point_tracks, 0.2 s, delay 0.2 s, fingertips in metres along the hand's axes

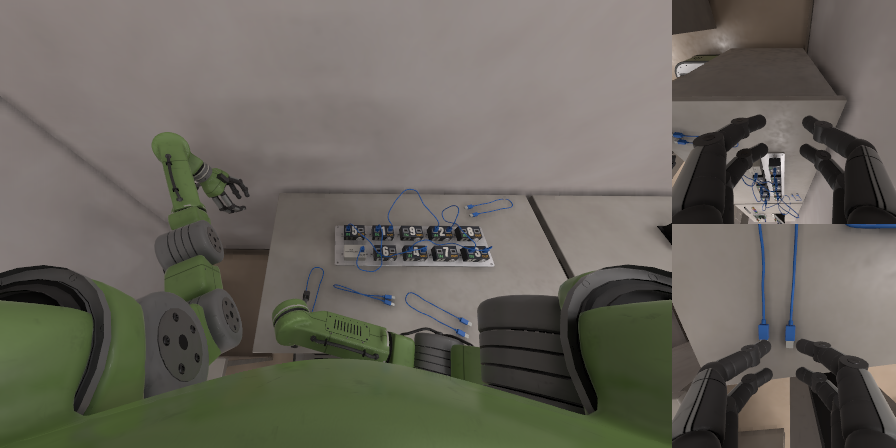R -103 326 703, -4 46 89, 99 17 -4, 27, tips 18 -21 147, 18 22 147, -18 22 147, -18 -22 146. L -340 -80 796, 36 45 81, 3 -88 47, 40, tips 19 28 147, 18 -28 147, -18 -26 146, -18 27 147. Base. Head 0 60. Camera 839, 0 -49 -87
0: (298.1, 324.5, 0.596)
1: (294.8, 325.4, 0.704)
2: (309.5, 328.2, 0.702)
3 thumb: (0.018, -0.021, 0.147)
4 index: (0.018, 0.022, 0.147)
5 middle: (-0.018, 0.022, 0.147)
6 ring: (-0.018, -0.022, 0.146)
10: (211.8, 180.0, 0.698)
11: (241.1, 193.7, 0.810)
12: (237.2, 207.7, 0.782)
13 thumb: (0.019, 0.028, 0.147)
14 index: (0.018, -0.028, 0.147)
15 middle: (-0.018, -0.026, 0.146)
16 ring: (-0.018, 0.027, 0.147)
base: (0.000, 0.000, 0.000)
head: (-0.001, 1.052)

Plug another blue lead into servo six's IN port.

0: (298.5, 325.5, 0.615)
1: (296.4, 327.9, 0.721)
2: (310.8, 331.0, 0.717)
10: (211.7, 180.0, 0.698)
11: (240.3, 196.4, 0.805)
12: (238.0, 204.8, 0.788)
13 thumb: (0.019, 0.015, 0.143)
14 index: (0.018, -0.010, 0.142)
15 middle: (-0.018, -0.010, 0.142)
16 ring: (-0.018, 0.010, 0.141)
head: (-0.003, 1.053)
